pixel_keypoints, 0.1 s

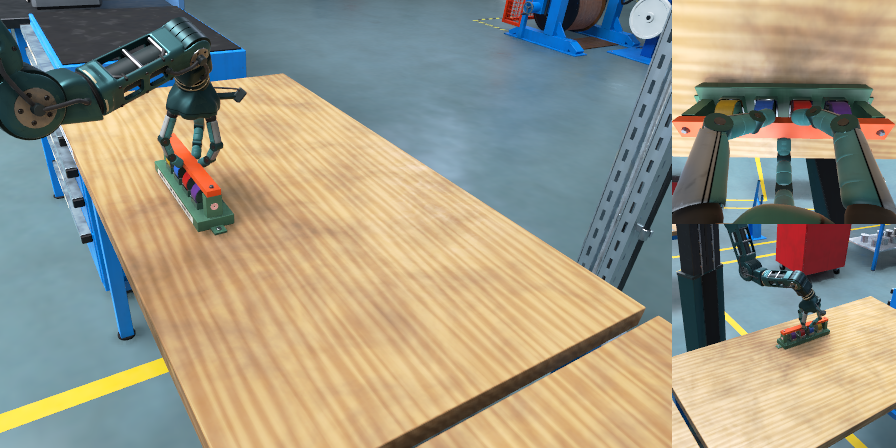R -273 -127 1047, -12 85 51, 3 52 -86, 29, tips 0 -21 150, 17 10 149, -25 14 152. Base. Camera 551, 6 -84 -54

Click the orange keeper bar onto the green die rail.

R358310499363388511355413487t500482503i517510503m491505500 B500500500
